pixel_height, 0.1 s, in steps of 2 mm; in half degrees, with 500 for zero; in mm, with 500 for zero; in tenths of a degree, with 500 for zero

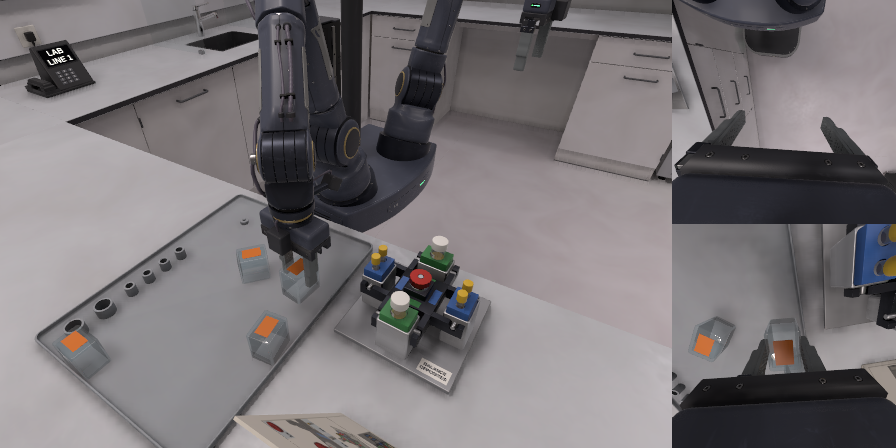R -75 480 476, 0 100 0, 78 0 -63, 43. L 411 245 877, 0 100 0, 63 0 78, 110. Base. Camera 1471, -2 62 78, 100 2 0

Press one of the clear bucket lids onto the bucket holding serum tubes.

R299259510501499500490 L528056613 B500500500
